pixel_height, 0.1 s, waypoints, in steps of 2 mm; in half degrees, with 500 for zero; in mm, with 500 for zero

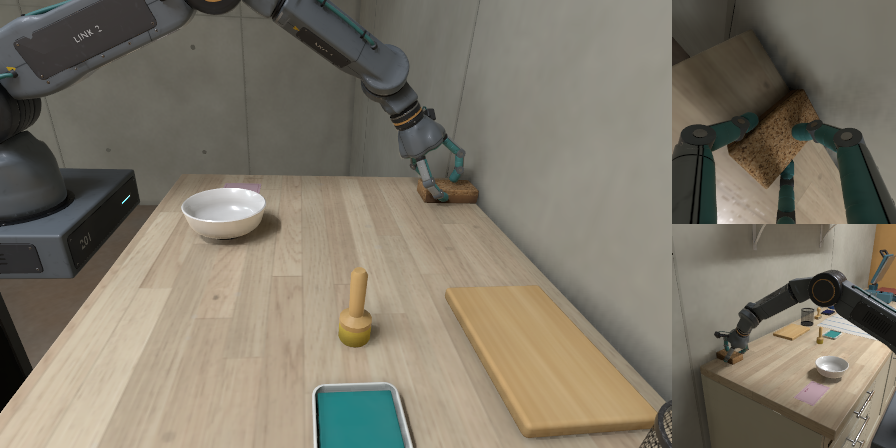R 238 283 757, 59 81 2, 44 -29 -85, 52, tips 0 -41 146, 16 9 141, -35 25 147. Camera 1226, 2 46 89, 100 -5 0

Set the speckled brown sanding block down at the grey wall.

R443182471500500500537t500483500i526515505m484505500
